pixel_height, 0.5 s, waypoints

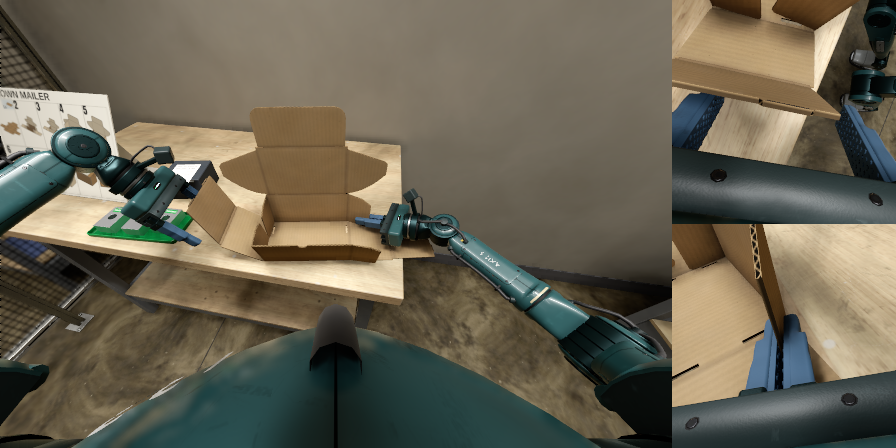R 68 443 432, -88 25 41, 42 -4 91, 2. L -294 357 339, 54 84 4, 2 3 -100, 90. Base. Head 0 47. Camera 470, 0 73 68, 100 0 0

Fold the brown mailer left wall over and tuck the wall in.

R359221020502500501498 L234229133530497518500 B500500501 E500499
